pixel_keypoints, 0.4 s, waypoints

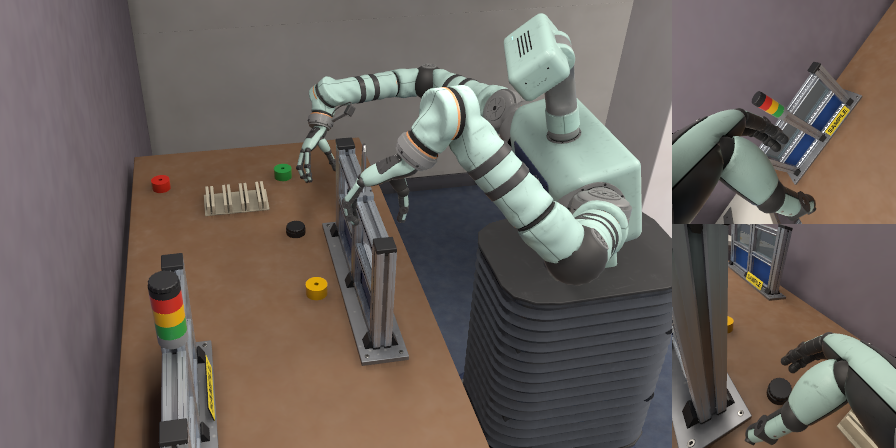R -36 -129 1903, 31 93 19, -77 37 -52, 71, tips 12 -2 105, 17 81 106, 3 81 105. L 66 -12 1187, 1 85 53, 100 -3 3, 59, tips 10 -4 104, 18 -76 105, 4 -75 105. Base. Camera 1142, 0 -81 -58

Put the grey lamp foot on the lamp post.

R510379561536434559512451562t500500500i500500500m500500500 L543383500565486500518488500t500501500i500501500m500500500 B500500500
